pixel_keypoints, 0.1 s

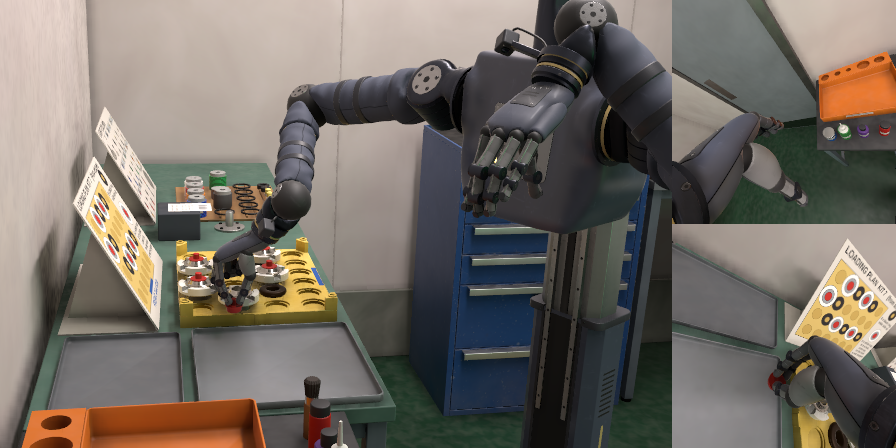R -195 138 1658, -4 96 28, -98 -9 18, 6, tips 16 34 124, 24 53 125, 6 57 125, -10 42 59, -22 41 53. L 200 -33 1033, -3 96 28, 76 -16 63, 96, tips 15 12 123, 21 -106 124, 4 -106 125, -13 -107 122, -28 -104 102. Base. Camera 1524, 3 -96 -28

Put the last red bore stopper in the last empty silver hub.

R400499527404588527394586527t500507498i500497499m500497499r500500500l500500500 L676305500 B500500500
